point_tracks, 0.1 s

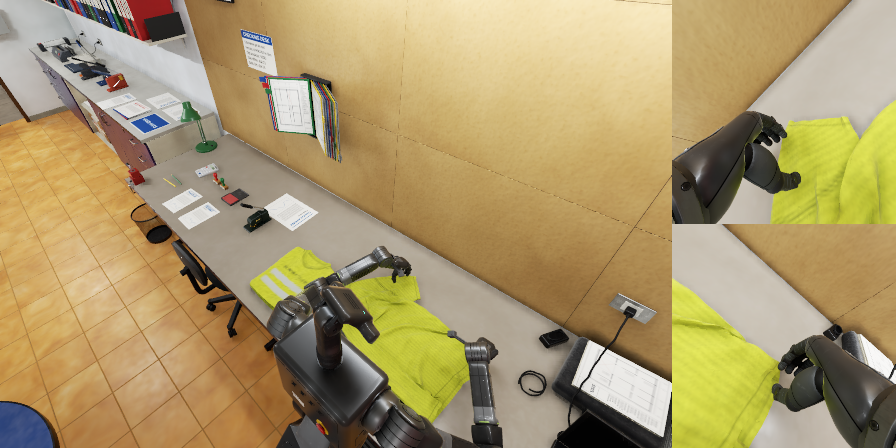R 535 505 1324, 5 74 67, 71 -50 49, 24, tips 16 30 123, 21 67 125, 4 70 125, -13 70 121, -28 73 110. L 301 248 1621, 6 74 67, -84 40 -37, 58, tips 15 -12 125, 21 -85 126, 4 -85 125, -12 -86 122, -28 -92 108. Base. Camera 1359, -6 -73 -68
0: (482.7, 339.5, 1.243)
1: (472.3, 359.6, 1.313)
2: (478.2, 351.7, 1.335)
3: (0.016, 0.030, 0.123)
4: (0.021, 0.067, 0.125)
5: (0.004, 0.070, 0.125)
6: (-0.013, 0.070, 0.121)
7: (-0.028, 0.073, 0.110)
10: (401.3, 258.8, 1.540)
11: (393.0, 280.0, 1.606)
12: (405.9, 272.3, 1.635)
13: (0.015, -0.012, 0.125)
14: (0.021, -0.085, 0.126)
15: (0.004, -0.085, 0.125)
16: (-0.012, -0.086, 0.122)
17: (-0.028, -0.092, 0.108)
base: (0.000, 0.000, 0.000)

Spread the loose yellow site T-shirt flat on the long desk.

0: (484.1, 335.6, 1.267)
1: (473.7, 355.6, 1.337)
2: (479.8, 347.5, 1.359)
3: (0.015, 0.024, 0.124)
4: (0.021, 0.070, 0.125)
5: (0.004, 0.071, 0.125)
6: (-0.013, 0.071, 0.121)
10: (410.5, 258.0, 1.554)
11: (404.1, 278.4, 1.622)
12: (412.3, 271.7, 1.649)
13: (0.015, -0.023, 0.125)
14: (0.021, -0.073, 0.125)
15: (0.004, -0.073, 0.125)
16: (-0.013, -0.074, 0.122)
17: (-0.028, -0.081, 0.109)
